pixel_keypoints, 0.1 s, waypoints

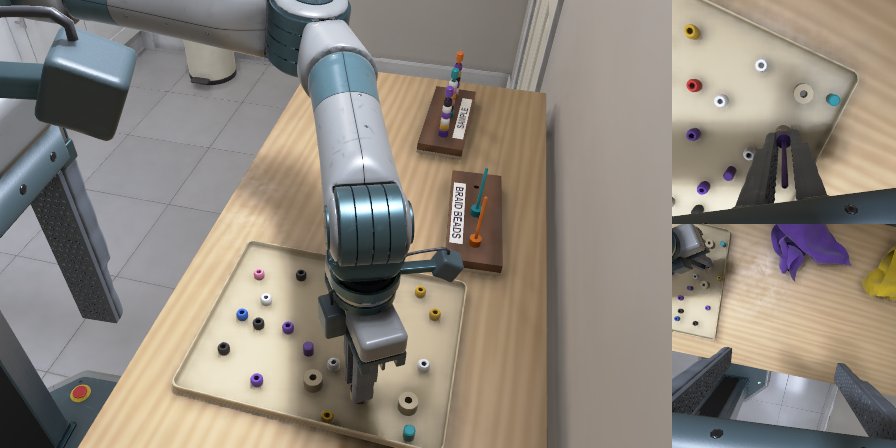R -162 96 319, 0 74 68, -18 66 -72, 128. L 28 191 710, 0 74 68, 29 65 -70, 16. Base. Camera 655, 0 -74 -68

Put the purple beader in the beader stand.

R120527499267609499126911499 L530606472529716484523696468 B500500500
